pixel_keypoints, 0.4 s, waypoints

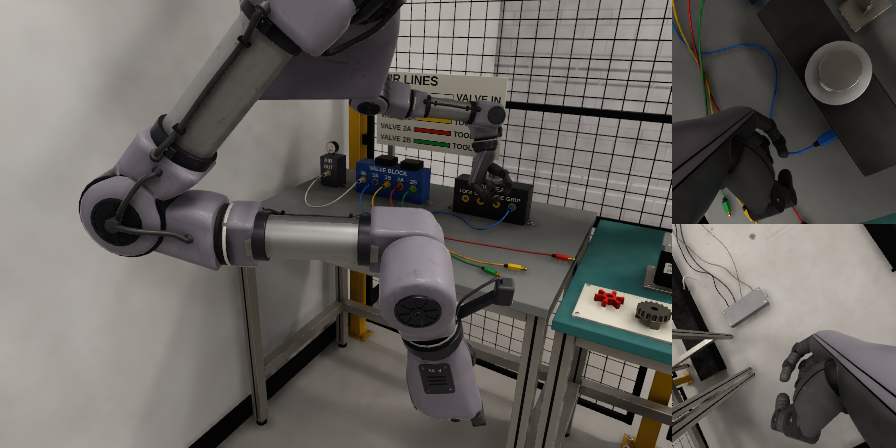R 168 199 642, 34 20 92, 8 97 -24, 5, tips 15 32 109, 22 61 109, 5 43 74, -11 40 66, -27 37 60. L 443 -67 1316, 62 76 -17, 60 -61 -51, 5, tips 15 -32 109, 22 -61 109, 5 -44 74, -11 -40 66, -27 -38 60. Base. Camera 559, -2 -92 -39

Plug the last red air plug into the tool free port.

R619742499628716498630740500t501500500i500500500m500500499r500501500l500500500 L660409470683469466672475476t500500500i500499500m500500499r500500500l500500500 B500500500
